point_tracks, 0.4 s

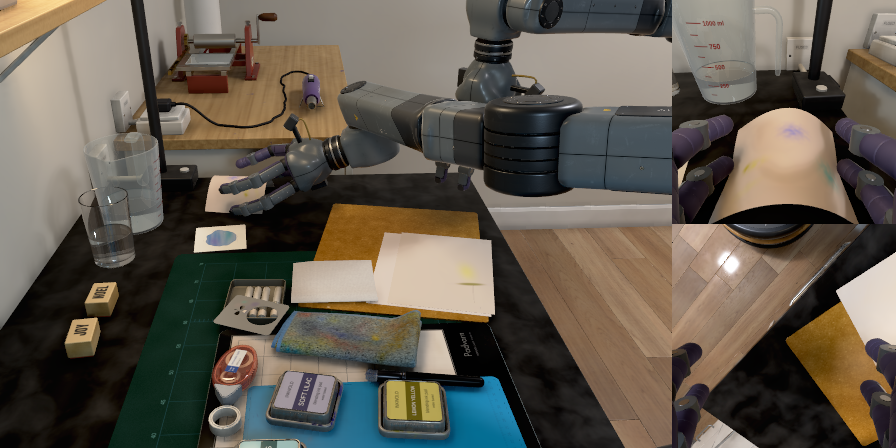R 251 -107 1087, 0 88 47, -68 35 -65, 151, tips 22 -87 176, 22 87 176, -22 87 176, -22 -87 176. L -177 -73 1174, -92 28 26, 10 -47 88, 97, tips 22 58 176, 22 -58 176, -22 -60 176, -22 64 176. Camera 1267, 0 -88 -47
0: (487.1, 93.3, 1.031)
1: (504.1, 147.9, 1.143)
2: (452.1, 175.8, 1.031)
3: (0.022, -0.087, 0.176)
4: (0.022, 0.087, 0.176)
5: (-0.022, 0.087, 0.176)
6: (-0.022, -0.087, 0.176)
10: (298.7, 164.2, 1.143)
11: (247.4, 171.6, 1.225)
12: (232.9, 197.3, 1.123)
13: (0.022, 0.058, 0.176)
14: (0.022, -0.058, 0.176)
15: (-0.022, -0.060, 0.176)
16: (-0.022, 0.064, 0.176)

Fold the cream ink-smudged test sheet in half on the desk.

0: (486.6, 93.6, 1.031)
1: (503.7, 148.1, 1.143)
2: (451.6, 176.1, 1.032)
10: (298.4, 164.5, 1.142)
11: (246.5, 173.1, 1.220)
12: (233.4, 196.8, 1.126)
13: (0.022, 0.054, 0.176)
14: (0.022, -0.053, 0.176)
15: (-0.022, -0.055, 0.176)
16: (-0.022, 0.053, 0.176)
